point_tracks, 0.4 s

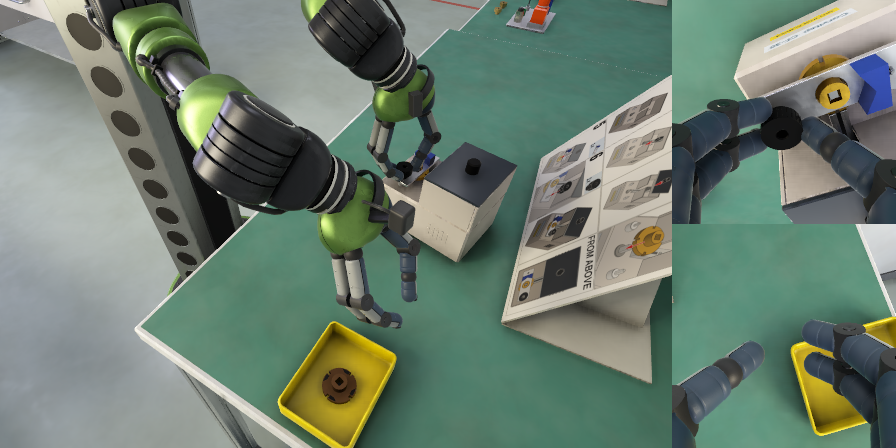R 68 88 449, 43 85 31, -68 52 -51, 24, tips 0 -21 145, 12 20 146, -12 20 146. L 110 -92 632, 13 75 64, 94 -30 17, 17, tips 0 18 146, 12 -16 145, -12 -17 146. Base. Camera 522, 0 -67 -74
0: (351.2, 209.4, 0.412)
1: (406.5, 289.1, 0.460)
2: (383.2, 313.4, 0.438)
3: (0.000, -0.021, 0.145)
4: (0.012, 0.020, 0.146)
5: (-0.012, 0.020, 0.146)
10: (402.9, 91.9, 0.555)
11: (414.7, 161.6, 0.635)
12: (393.4, 168.1, 0.629)
13: (0.000, 0.018, 0.146)
14: (0.012, -0.016, 0.145)
15: (-0.012, -0.017, 0.146)
base: (0.000, 0.000, 0.000)

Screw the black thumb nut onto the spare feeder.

0: (351.5, 209.6, 0.412)
1: (406.7, 289.3, 0.460)
2: (383.4, 313.6, 0.438)
5: (-0.012, 0.019, 0.146)
10: (401.8, 93.0, 0.555)
11: (410.6, 167.4, 0.626)
12: (398.1, 164.4, 0.638)
13: (0.000, 0.010, 0.142)
14: (0.012, -0.011, 0.144)
15: (-0.012, -0.011, 0.144)
